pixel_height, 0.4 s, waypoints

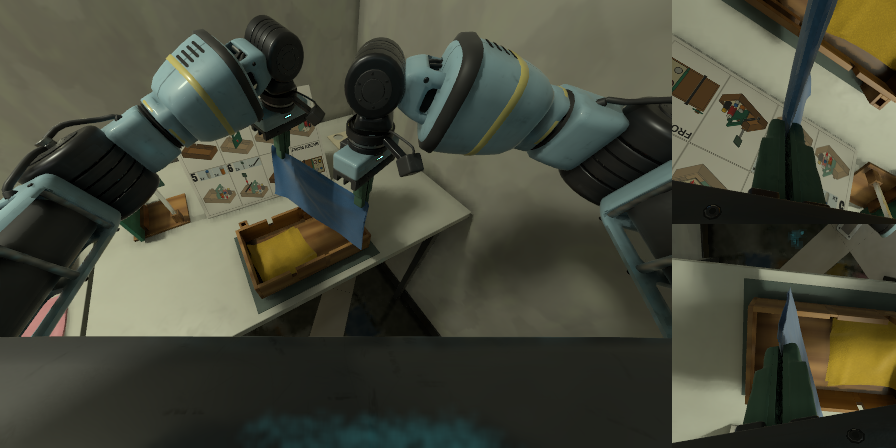R 50 314 309, 0 100 0, -67 0 -74, 2. L -127 314 467, -14 98 13, -67 0 -74, 2. Base. Head 0 52. Camera 540, 0 79 62, 100 0 0

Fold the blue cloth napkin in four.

R361197224499500500498 L283151224499500500498 B497511518
